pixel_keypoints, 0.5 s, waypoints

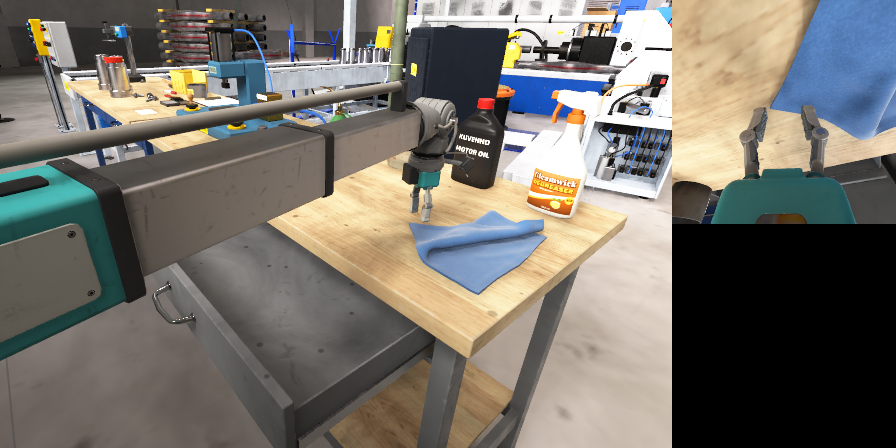R 176 -25 808, -2 89 45, 29 44 -85, 36. Camera 1277, 2 -89 -45

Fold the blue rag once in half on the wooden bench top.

R588416514575488513587505514
